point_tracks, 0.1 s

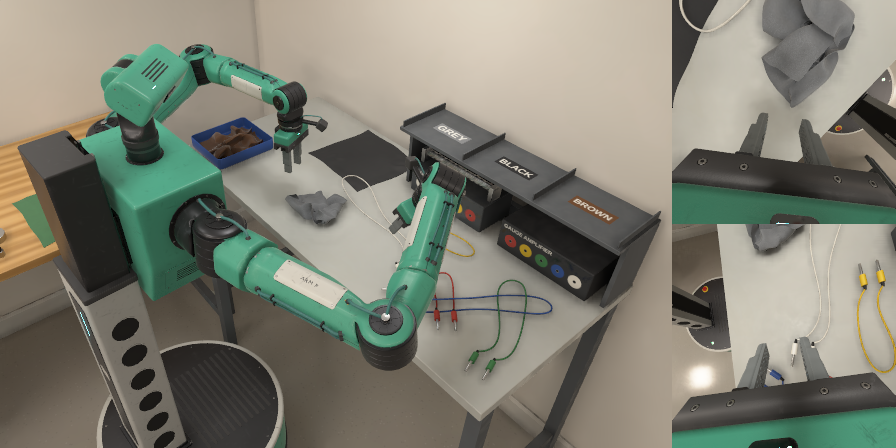R 157 1 1392, -33 41 85, 78 -39 49, 40. L -124 -172 1664, -1 77 64, -46 56 -69, 40. Base. Camera 1891, 0 -77 -64
0: (423.5, 201.1, 1.290)
1: (391.5, 228.3, 1.377)
2: (409.7, 218.6, 1.406)
10: (290.0, 126.2, 1.587)
11: (286.3, 168.3, 1.643)
12: (297.2, 157.9, 1.685)
base: (0.000, 0.000, 0.000)

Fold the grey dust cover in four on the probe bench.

0: (423.5, 201.1, 1.290)
1: (391.5, 228.2, 1.377)
2: (409.7, 218.6, 1.406)
10: (290.4, 132.0, 1.594)
11: (288.4, 173.8, 1.650)
12: (296.2, 163.1, 1.691)
